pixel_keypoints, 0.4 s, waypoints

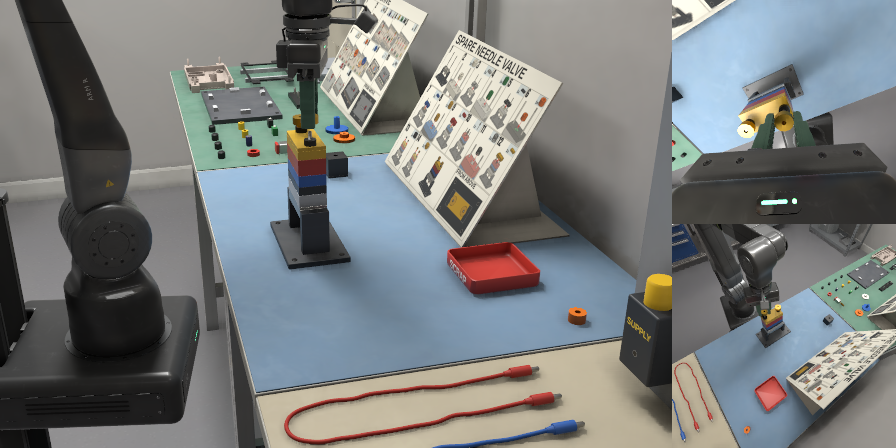R -40 -161 1261, 1 92 40, -9 40 -91, 26. Base. Camera 598, -1 -91 -41

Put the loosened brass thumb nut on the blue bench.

R474192513478306510472316516 B500500500
